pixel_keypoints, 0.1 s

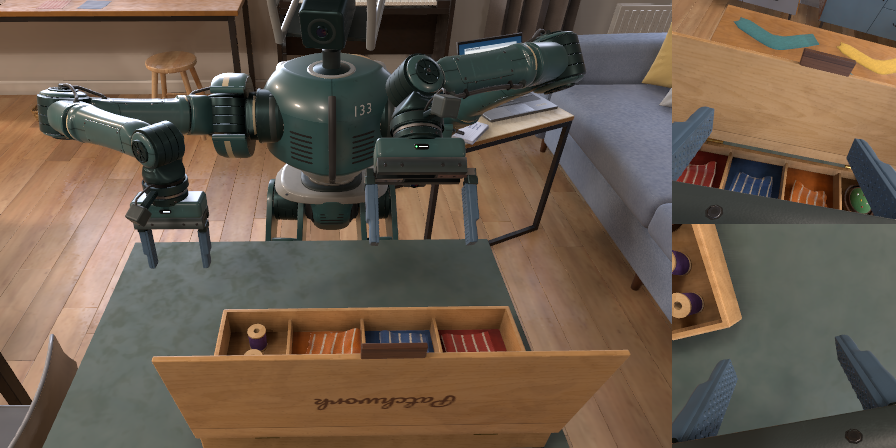R -268 61 867, 0 87 50, -100 1 -1, 80. L 107 13 622, 1 96 -26, -100 0 -2, 108. Base. Camera 746, 0 -79 -62

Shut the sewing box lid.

R325447517366539517309540517 L566387485519523475625521475 B500500500
